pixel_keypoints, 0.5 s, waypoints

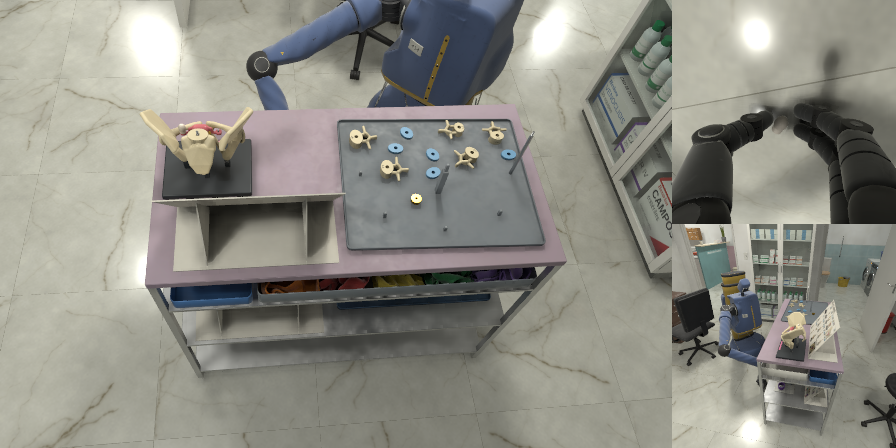R -179 -54 2498, -18 44 88, -18 87 -47, 26, tips 0 -26 177, 15 21 176, -15 24 178. Base. Camera 2159, 6 -50 -86

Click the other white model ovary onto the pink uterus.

R463462502461476500458485503t500510500i500496502m500489500 B500500500
